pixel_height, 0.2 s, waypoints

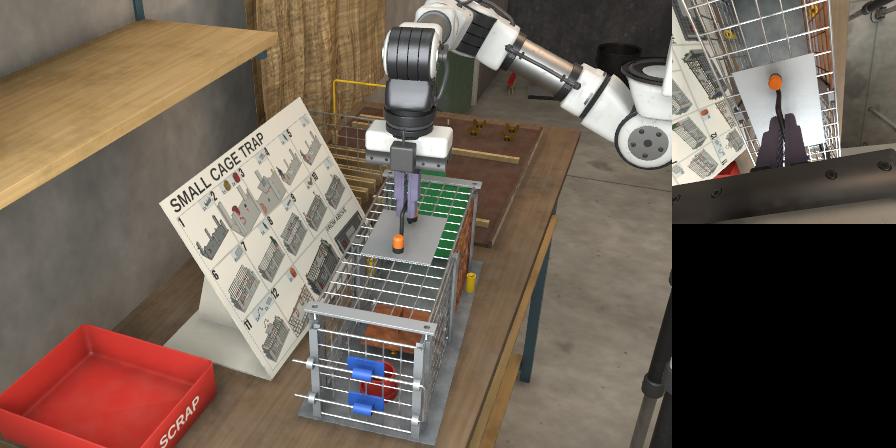R 90 512 907, 0 100 0, 95 0 -30, 4. Base. Camera 732, -1 51 86, 100 2 0

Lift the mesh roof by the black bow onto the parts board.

R406205222500500500496 B500499500
